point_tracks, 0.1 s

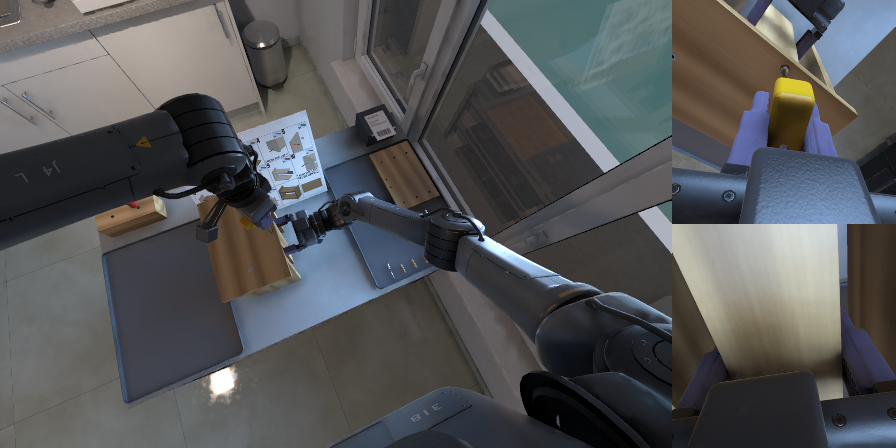R -182 48 797, -93 34 -12, -37 -88 31, 74. L -157 -14 594, 0 34 94, 77 60 -22, 26. Base. Camera 964, 0 -33 -94
0: (309.8, 225.3, 0.811)
1: (274.0, 256.0, 0.782)
2: (263.9, 225.3, 0.811)
10: (240.6, 190.5, 0.481)
11: (266.8, 222.9, 0.589)
12: (251.0, 209.8, 0.599)
base: (0.000, 0.000, 0.000)

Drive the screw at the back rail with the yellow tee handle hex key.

0: (309.6, 225.0, 0.811)
1: (273.9, 254.9, 0.783)
2: (264.1, 227.6, 0.809)
10: (242.3, 193.2, 0.487)
11: (262.4, 221.5, 0.598)
12: (257.0, 214.5, 0.603)
